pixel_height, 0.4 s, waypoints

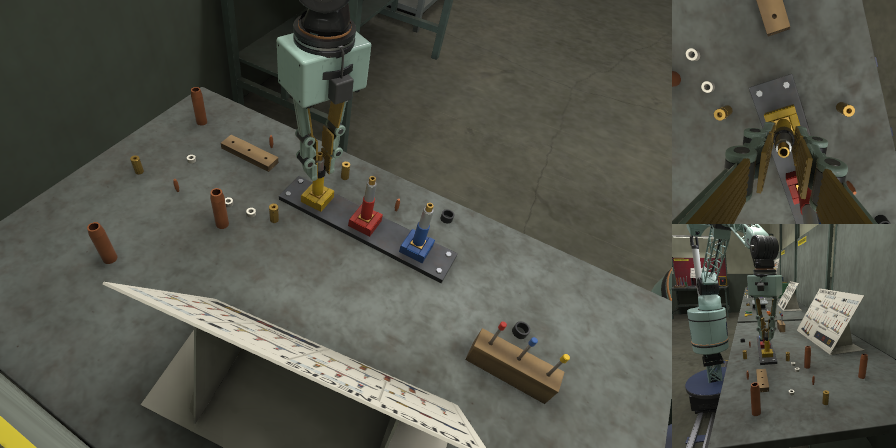R 6 587 643, 1 100 0, 84 0 54, 23. Base. Camera 699, 5 76 65, 100 -6 0

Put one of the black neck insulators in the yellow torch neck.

R318164108500500501477 B500500500
